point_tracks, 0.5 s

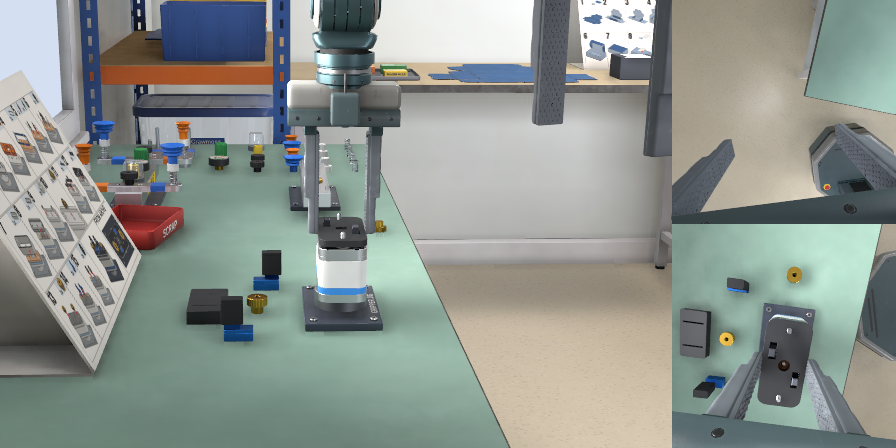R 6 -2 1287, -2 97 25, 100 0 5, 55. L 199 -76 812, -1 97 26, -40 -24 89, 128. Base. Camera 439, 1 -97 -26
0: (342.2, 121.1, 1.257)
1: (308.9, 220.9, 1.285)
2: (371.8, 221.1, 1.289)
10: (611.8, -42.7, 0.781)
11: (544.0, 107.5, 0.877)
12: (665.9, 138.8, 0.746)
base: (0.000, 0.000, 0.000)

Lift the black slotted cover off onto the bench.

0: (343.0, 101.4, 1.251)
1: (311.9, 202.1, 1.280)
2: (370.7, 202.3, 1.283)
10: (612.1, -42.9, 0.781)
11: (544.1, 107.4, 0.877)
12: (666.1, 138.4, 0.746)
